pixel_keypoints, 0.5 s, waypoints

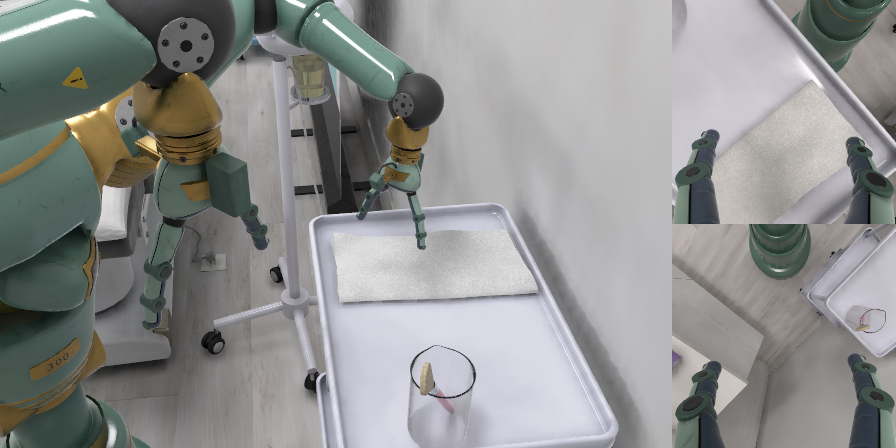R -84 33 474, 1 80 60, 63 -47 62, 83, tips 0 -50 96, 0 49 97. L 72 5 933, -14 89 43, -76 -38 53, 83, tips 0 49 97, 0 -50 97. Camera 1535, -1 -80 -60

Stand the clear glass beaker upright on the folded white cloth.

R348335500 L683460354598583312680643303t500500500i500500500
